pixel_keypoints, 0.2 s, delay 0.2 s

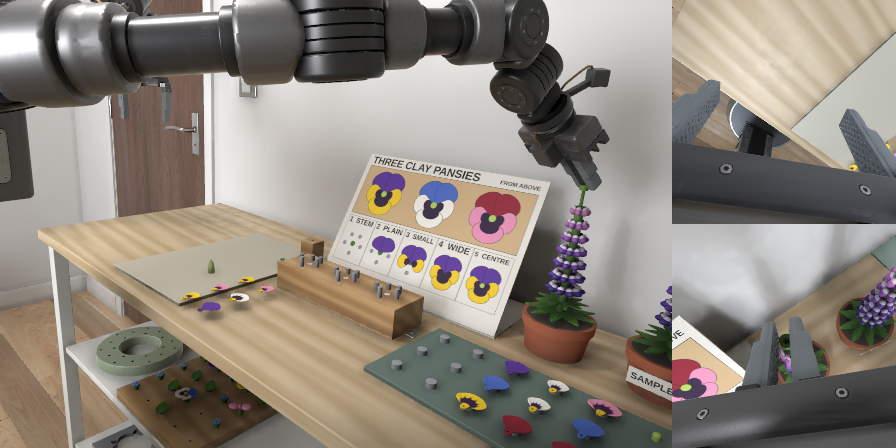R 388 -69 747, 64 62 46, 38 26 -89, 11. L -485 -275 1228, -6 96 26, 96 13 -23, 110. Base. Camera 399, 6 -96 -26

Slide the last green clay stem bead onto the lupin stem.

R713370505740448502754453508 L308264500 B500500500
